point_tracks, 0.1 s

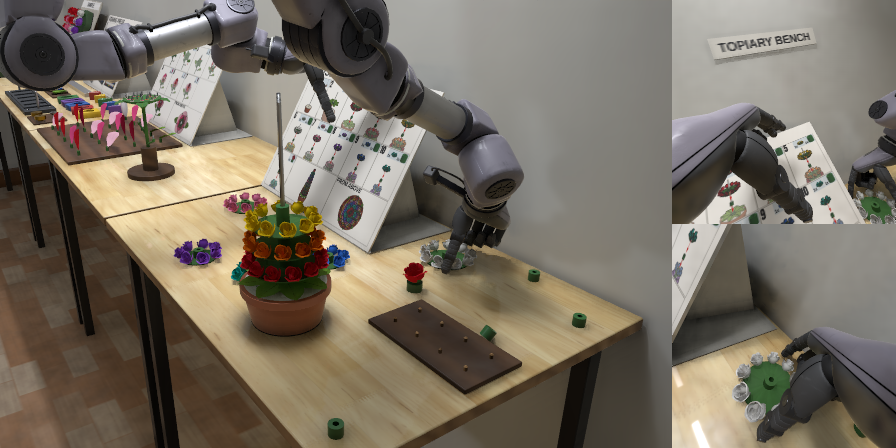R 205 49 1040, -24 85 47, 47 -32 82, 66, tips 15 -9 124, 25 101 125, 5 44 74, -11 40 66, -27 38 59. L 33 -225 1068, 65 75 14, -74 66 -11, 96, tips 15 12 123, 26 -105 124, 5 -106 125, -16 -106 122, -40 -102 103. Base. Camera 468, 0 -92 -39
0: (481.9, 190.3, 0.983)
1: (448.3, 261.9, 1.005)
2: (464.3, 243.4, 1.076)
3: (0.015, -0.009, 0.124)
4: (0.025, 0.101, 0.125)
5: (0.005, 0.044, 0.074)
6: (-0.011, 0.040, 0.066)
7: (-0.027, 0.038, 0.059)
10: (309.0, 38.3, 1.052)
11: (329.2, 114.8, 1.062)
12: (378.8, 72.1, 1.075)
13: (0.015, 0.012, 0.123)
14: (0.026, -0.105, 0.124)
15: (0.005, -0.106, 0.125)
16: (-0.016, -0.106, 0.122)
17: (-0.040, -0.102, 0.103)
base: (0.000, 0.000, 0.000)

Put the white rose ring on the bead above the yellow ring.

0: (481.0, 190.2, 0.984)
1: (448.2, 260.9, 1.009)
2: (462.9, 243.9, 1.074)
3: (0.015, -0.003, 0.124)
4: (0.024, 0.095, 0.125)
10: (309.0, 38.3, 1.052)
11: (329.1, 114.7, 1.062)
12: (378.8, 72.1, 1.075)
